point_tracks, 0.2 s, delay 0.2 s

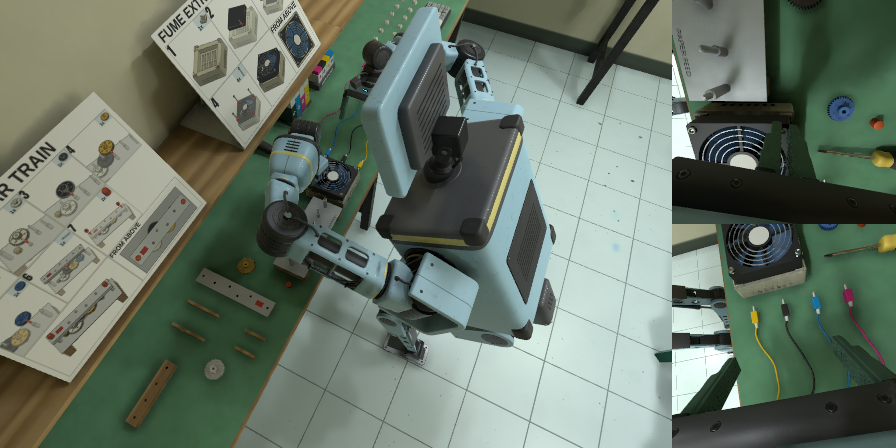R 74 -331 1307, -23 81 54, -90 -39 20, 110. L -79 -134 1230, 0 48 88, -79 -54 29, 8. Base. Camera 1892, 0 -48 -88
0: (368.1, 83.7, 1.242)
1: (376.5, 127.5, 1.294)
2: (339.9, 114.0, 1.320)
10: (306.8, 154.2, 1.125)
11: (305.5, 176.6, 1.234)
12: (312.6, 181.4, 1.226)
base: (0.000, 0.000, 0.000)

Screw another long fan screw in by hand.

0: (368.0, 83.7, 1.242)
1: (376.5, 127.5, 1.294)
2: (339.9, 114.0, 1.320)
10: (306.7, 154.2, 1.125)
11: (308.4, 175.5, 1.236)
12: (309.8, 182.4, 1.224)
